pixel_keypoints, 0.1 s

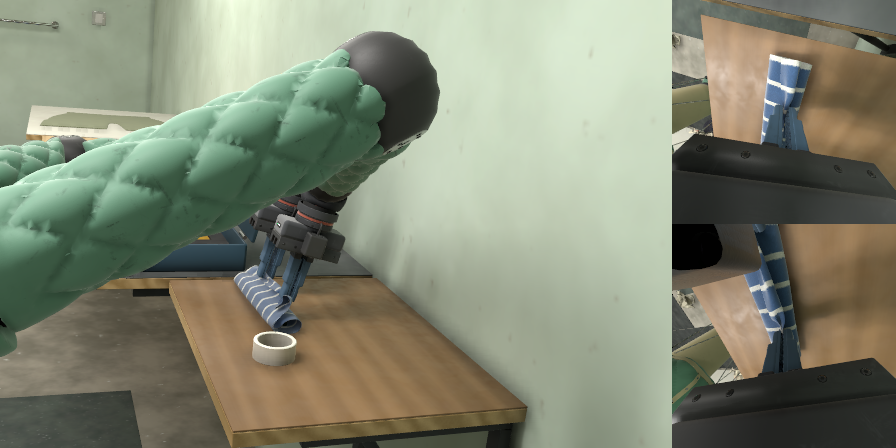R -79 114 1269, -34 93 15, 88 26 41, 2. L -125 85 1377, -34 93 15, 89 26 39, 6. Camera 476, 11 -96 -24

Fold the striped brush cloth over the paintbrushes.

R479508503447603503462610504 L455482503438575502427571504
